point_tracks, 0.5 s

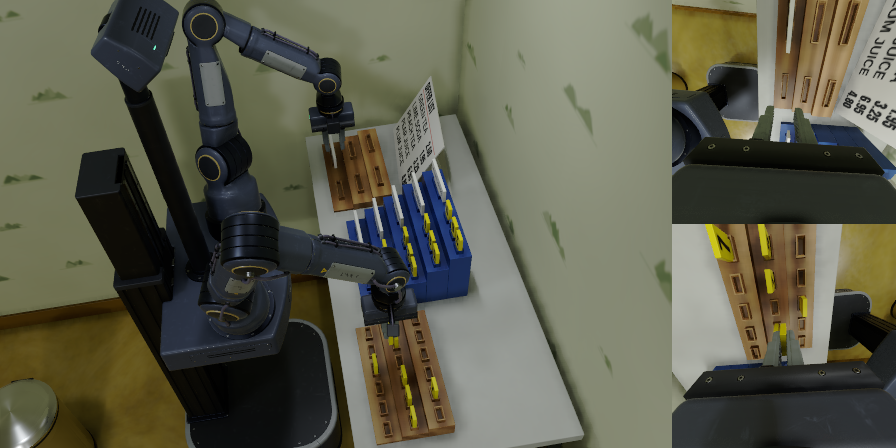R 117 234 1434, 8 66 75, -99 15 -3, 7. L -3 -210 1754, 8 65 76, 99 -15 3, 28. Base. Camera 1370, -8 -65 -75
0: (387.8, 299.4, 1.344)
1: (394.9, 329.8, 1.435)
2: (382.8, 331.7, 1.434)
10: (329.9, 108.8, 1.663)
11: (342.6, 142.7, 1.755)
12: (324.7, 145.4, 1.753)
base: (0.000, 0.000, 0.000)

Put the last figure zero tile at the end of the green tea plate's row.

0: (390.1, 250.2, 1.411)
1: (395.3, 282.2, 1.501)
2: (386.6, 283.6, 1.501)
10: (329.9, 108.7, 1.663)
11: (342.6, 142.7, 1.755)
12: (324.7, 145.4, 1.753)
